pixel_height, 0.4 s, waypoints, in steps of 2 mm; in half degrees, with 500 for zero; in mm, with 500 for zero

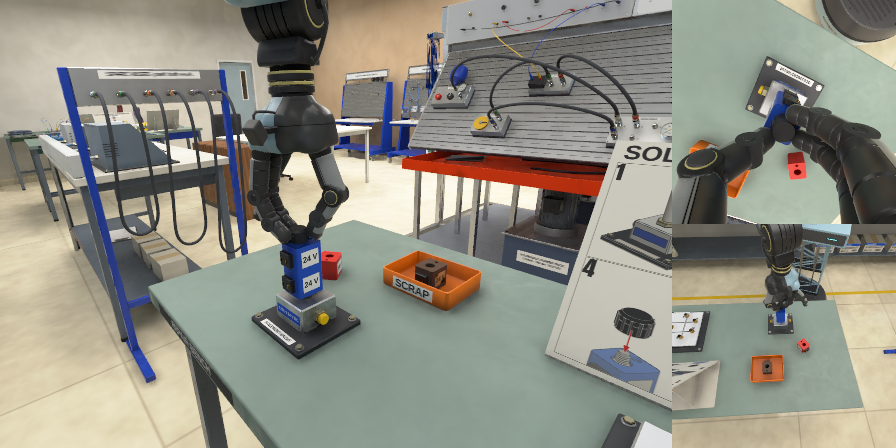R -57 171 505, 0 100 0, -90 0 44, 17, tips 0 -22 175, 30 11 177, 0 18 177, -30 98 175. Camera 1135, -1 33 95, 100 4 0

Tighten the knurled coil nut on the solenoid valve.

R303223482500569500485t500529486i500479489m500476489r500500500
